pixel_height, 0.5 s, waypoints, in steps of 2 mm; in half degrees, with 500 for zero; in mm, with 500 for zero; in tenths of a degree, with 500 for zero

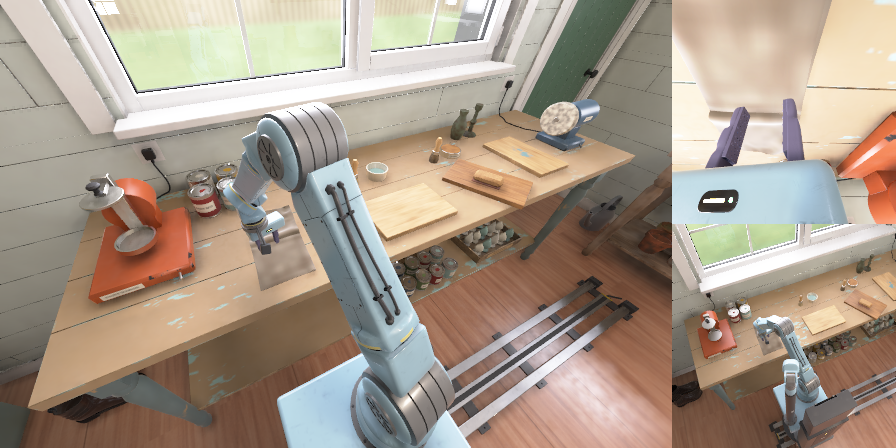R -218 570 484, 0 100 0, -76 0 -65, 41. Base. Camera 1526, 0 70 71, 100 0 0

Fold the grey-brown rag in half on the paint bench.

R251275477500529499501 B500500500
